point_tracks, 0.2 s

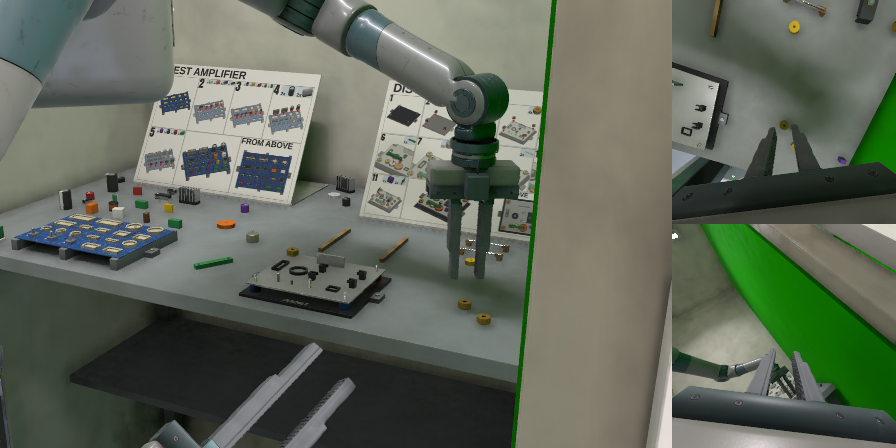R -12 131 695, 65 -62 44, 69 73 2, 30. L 198 69 1222, -1 95 31, 100 0 4, 28. Base. Camera 512, 1 -95 -31
0: (223.4, 480.1, 0.643)
1: (301.6, 353.1, 0.695)
2: (341.5, 395.0, 0.696)
10: (470.2, 192.5, 1.184)
11: (481.1, 268.3, 1.223)
12: (449.8, 268.5, 1.221)
base: (0.000, 0.000, 0.000)

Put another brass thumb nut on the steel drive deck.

0: (223.2, 480.1, 0.643)
1: (301.5, 353.1, 0.695)
2: (341.4, 395.0, 0.696)
10: (470.1, 193.7, 1.185)
11: (480.9, 269.3, 1.224)
12: (449.7, 269.6, 1.222)
